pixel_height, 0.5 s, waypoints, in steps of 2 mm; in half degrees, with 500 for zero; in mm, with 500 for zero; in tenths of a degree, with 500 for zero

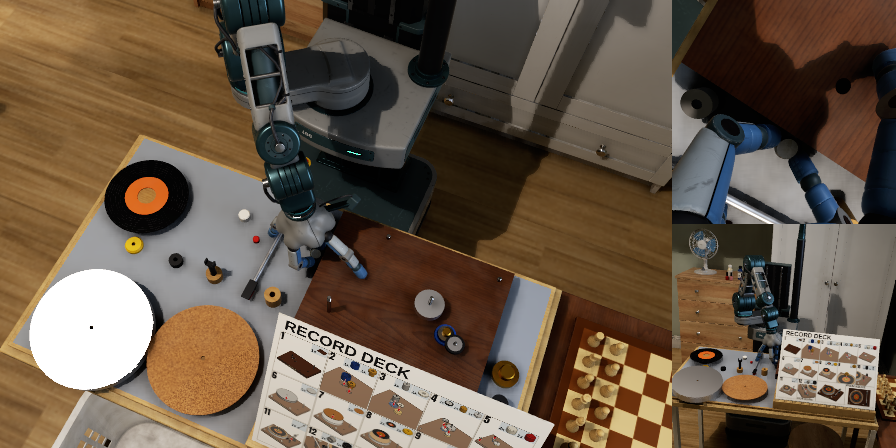R -26 1250 569, 15 98 -9, -51 0 -86, 18, tips 0 -17 156, 107 0 150, 0 20 157, -102 0 154. Base. Camera 2053, 1 89 45, 100 -1 0

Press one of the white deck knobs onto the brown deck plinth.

R341242433500502500485t500512494i491500505m500481490r505500502 B500500500
